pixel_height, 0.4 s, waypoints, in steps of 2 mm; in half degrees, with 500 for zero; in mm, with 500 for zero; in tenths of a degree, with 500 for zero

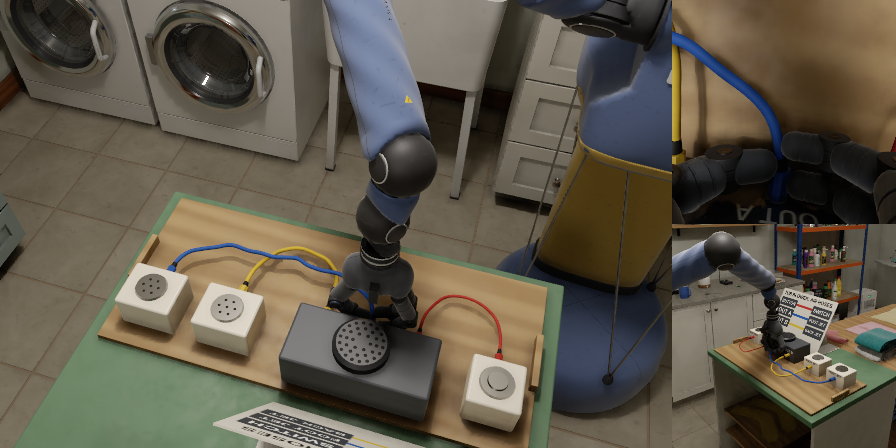R 70 964 581, 0 100 -4, 98 -1 -19, 4, tips 0 -16 158, 15 7 161, -15 12 160. Base. Camera 1858, 0 77 64, 100 -1 0

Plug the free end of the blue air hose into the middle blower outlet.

R373319447500499500496t500517490i500485491m500486493 B500500500
